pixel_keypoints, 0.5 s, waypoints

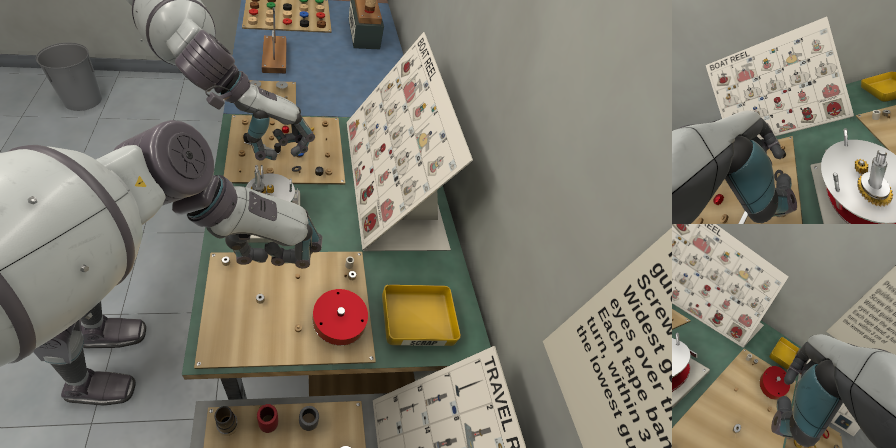R -92 58 661, -8 62 78, 99 0 10, 12, tips 24 35 133, 26 81 135, 9 54 93. L -115 -149 947, 5 76 65, -96 23 -19, 15, tips 24 -34 133, 26 -83 135, 9 -55 92. Base. Camera 728, 8 -62 -78

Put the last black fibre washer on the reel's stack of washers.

R438480500428554500451554501t500500500i500500500m500500500 L445339578452412567461404571t501500500m500500500 B500500500
